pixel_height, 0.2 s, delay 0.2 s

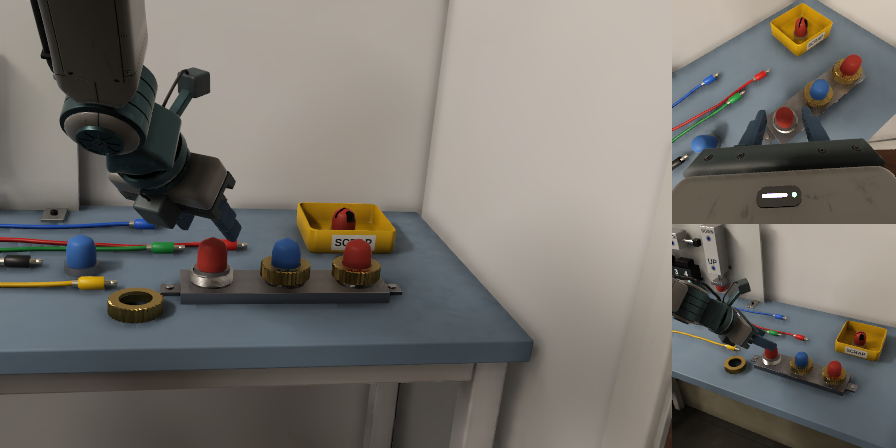R -118 287 800, 29 69 67, 92 0 -40, 51. Camera 375, 3 33 95, 100 -9 0

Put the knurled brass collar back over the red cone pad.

R187213104476524515514
